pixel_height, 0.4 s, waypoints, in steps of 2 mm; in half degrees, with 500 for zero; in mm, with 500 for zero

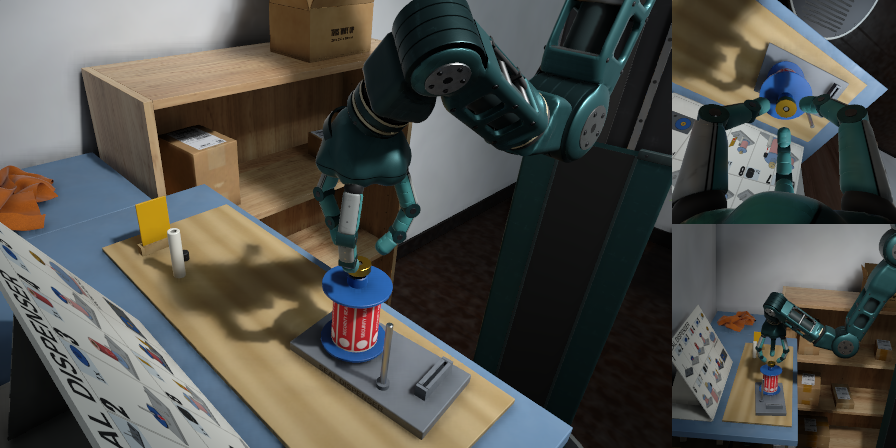R 37 315 485, 0 100 0, 69 0 -72, 42, tips 0 -28 151, 26 15 152, -26 15 153. Camera 1344, 2 51 86, 100 -4 0

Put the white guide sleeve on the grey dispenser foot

R288212520500484500494t500502500i497498500m505497499
